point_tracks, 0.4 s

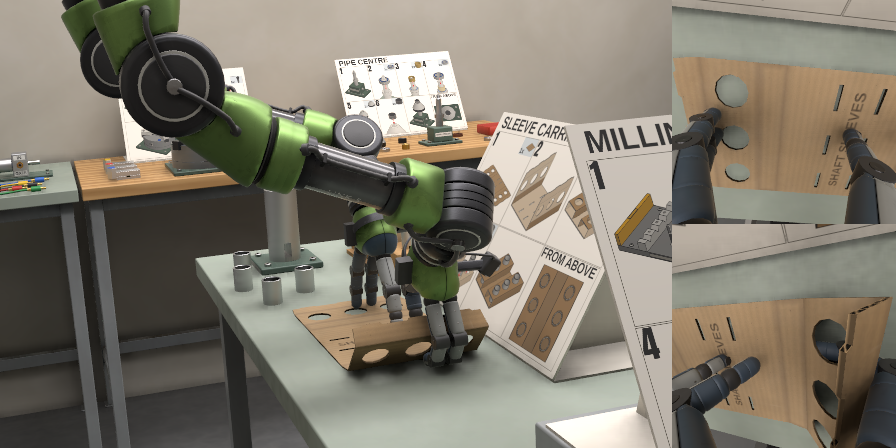R 116 157 1268, -1 90 43, 29 41 -86, 48, tips 0 -32 130, 12 33 131, -12 33 131. L 62 123 1412, 8 97 22, 28 19 -94, 126, tips 0 75 145, 12 -75 146, -12 -75 146. Base. Camera 1284, -6 -98 -21
0: (431.3, 263.4, 1.216)
1: (417.0, 334.0, 1.297)
2: (437.1, 361.9, 1.238)
3: (0.000, -0.032, 0.130)
4: (0.012, 0.033, 0.131)
5: (-0.012, 0.033, 0.131)
10: (373.0, 227.6, 1.385)
11: (396.6, 325.3, 1.343)
12: (363.0, 297.0, 1.480)
13: (0.000, 0.075, 0.145)
14: (0.012, -0.075, 0.146)
15: (-0.012, -0.075, 0.146)
base: (0.000, 0.000, 0.000)

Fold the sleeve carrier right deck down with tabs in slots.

0: (428.4, 254.0, 1.225)
1: (416.0, 327.0, 1.301)
2: (432.1, 349.3, 1.253)
4: (0.012, 0.029, 0.130)
5: (-0.012, 0.029, 0.130)
10: (371.1, 242.4, 1.385)
11: (391.2, 341.0, 1.354)
12: (359.0, 307.8, 1.481)
13: (0.000, 0.067, 0.148)
14: (0.012, -0.073, 0.147)
15: (-0.012, -0.075, 0.147)
